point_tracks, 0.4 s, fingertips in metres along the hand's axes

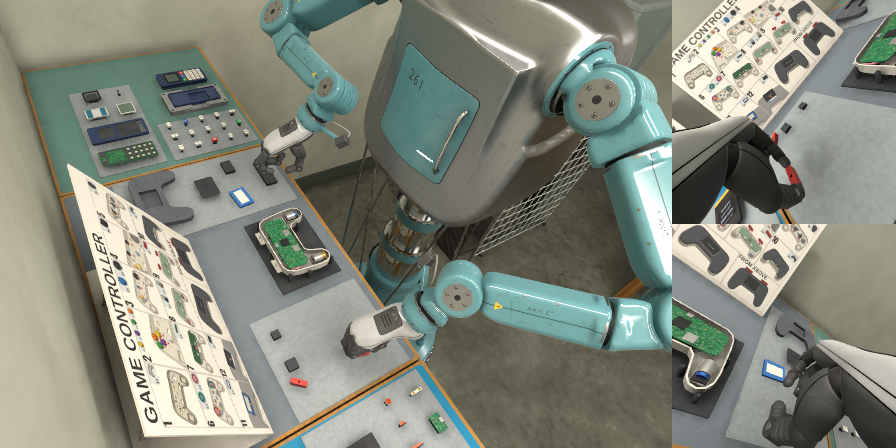R -126 -112 979, -15 64 75, -96 8 -26, 12, tips 18 28 106, 18 66 108, 6 43 74. L 47 218 765, -15 63 76, 95 -13 29, 15, tips 15 -26 124, 15 -67 125, 6 -44 67. Base. Camera 756, 15 -64 -76
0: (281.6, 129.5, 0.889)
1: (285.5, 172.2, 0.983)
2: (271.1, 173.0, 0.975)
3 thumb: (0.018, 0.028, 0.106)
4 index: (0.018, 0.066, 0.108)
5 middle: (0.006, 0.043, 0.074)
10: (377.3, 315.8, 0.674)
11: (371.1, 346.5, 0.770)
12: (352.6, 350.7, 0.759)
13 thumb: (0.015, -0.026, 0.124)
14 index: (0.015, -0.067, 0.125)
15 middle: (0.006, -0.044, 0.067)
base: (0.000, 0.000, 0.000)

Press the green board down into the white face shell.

3 thumb: (0.017, 0.027, 0.106)
10: (378.1, 314.3, 0.670)
11: (368.0, 346.3, 0.763)
12: (357.2, 348.7, 0.758)
13 thumb: (0.016, -0.030, 0.123)
14 index: (0.016, -0.063, 0.125)
15 middle: (0.006, -0.044, 0.066)
